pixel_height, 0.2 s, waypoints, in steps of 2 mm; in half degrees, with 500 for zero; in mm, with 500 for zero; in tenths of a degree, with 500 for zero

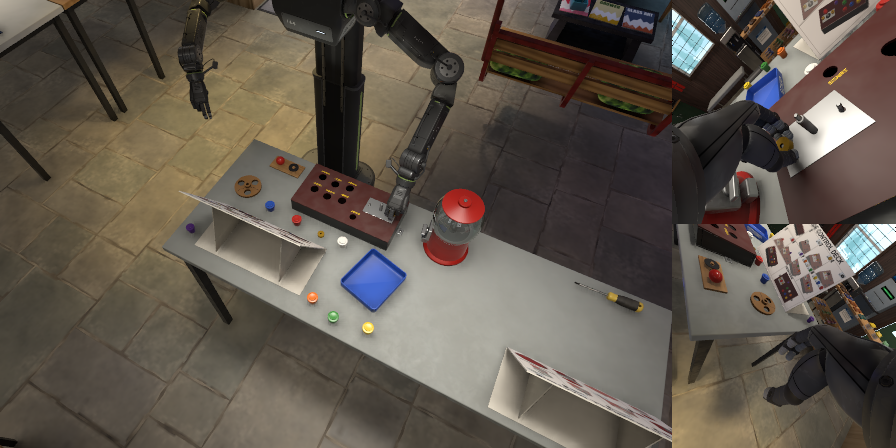R -488 1137 1236, 0 100 0, 21 0 -98, 50, tips 13 8 104, 20 71 106, 5 71 105, -8 34 56, -18 33 50. L 194 1216 823, -1 100 0, 44 0 90, 16, tips 14 -27 104, 20 -53 104, 4 -57 105, -8 -34 49, -18 -34 45. Base. Camera 2090, 0 84 54, 100 0 0

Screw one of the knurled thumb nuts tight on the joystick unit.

R207110476500500500501t500499501i500500500m500500500r500500500l500500500 L392212437499530500485t499489496i499503499m500507498r500499499l500500500 B500500500
